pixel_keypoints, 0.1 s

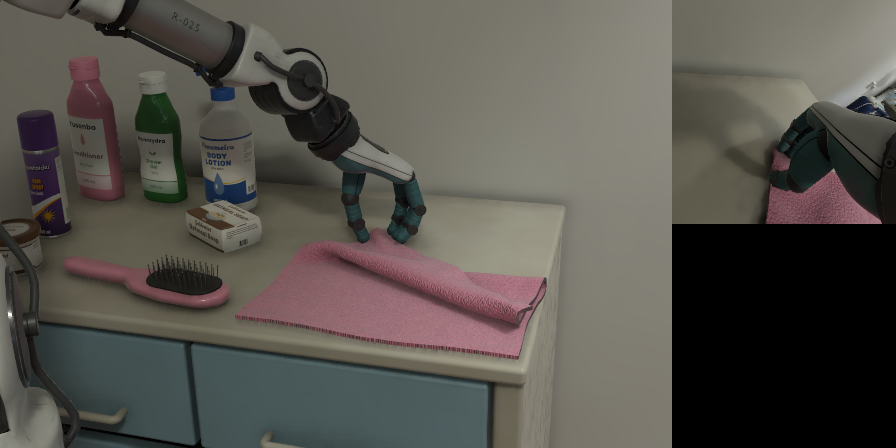R 55 8 1165, 3 92 38, 95 -15 28, 26, tips 15 25 124, 21 67 125, 4 66 125, -13 66 122. Camera 1305, -4 -92 -38

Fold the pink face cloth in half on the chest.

R538377500525515501554508499t500504500i500497500m500497501r500495500
